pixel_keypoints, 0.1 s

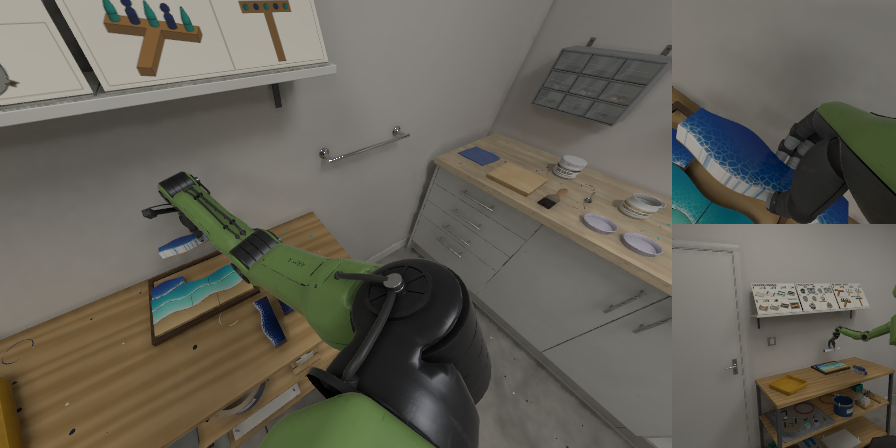R -443 34 720, 6 81 58, -61 -43 66, 29, tips 14 24 124, 24 69 126, 7 68 125, -10 43 56. Base. Head -57 46. Camera 1586, 0 -70 -72

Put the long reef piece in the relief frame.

R345466501364518507361511494t505537485i498479493m499482492r500500500 B500500500
